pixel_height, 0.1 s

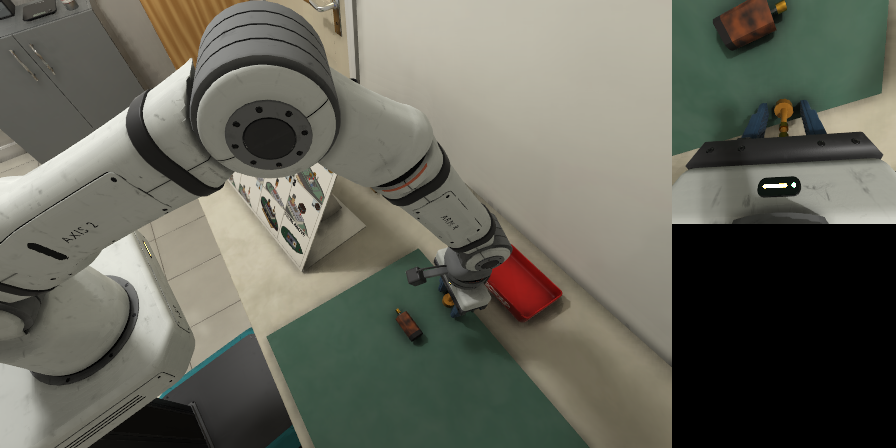R 164 655 253, -1 100 0, -25 0 97, 46. Base. Camera 675, -8 82 57, 99 10 0

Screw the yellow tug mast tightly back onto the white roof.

R449298020500500500473 B500500500
